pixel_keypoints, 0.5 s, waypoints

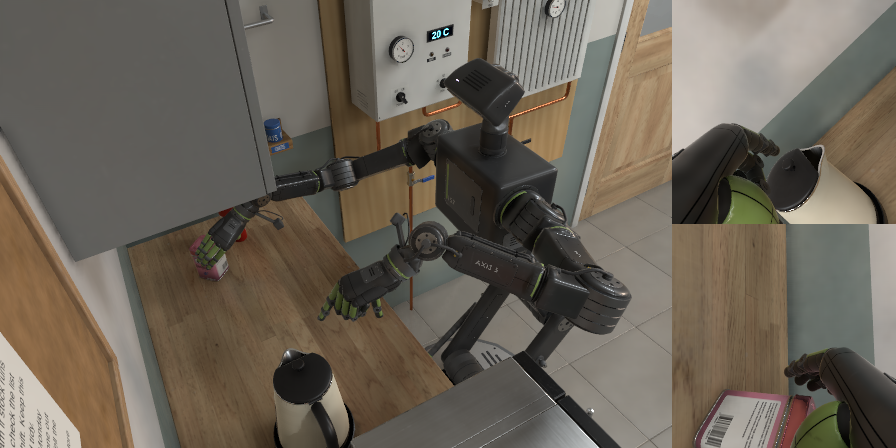R -347 84 1546, -50 51 71, -39 60 -70, 96, tips 15 -12 123, 21 105 124, 4 106 125, -13 107 122, -28 104 102. L 29 178 1028, -17 81 57, 96 0 29, 72, tips 15 13 123, 15 -106 124, 6 -44 74, -10 -40 66, -22 -39 59. Base. Camera 2002, -9 -78 -62

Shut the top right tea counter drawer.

R391517520387528518366565519t500500500i500500501m500500500r500500500l500499500 L526564500535632499492635501t500500500i500500500m500500500r500500499l500500500 B500500500
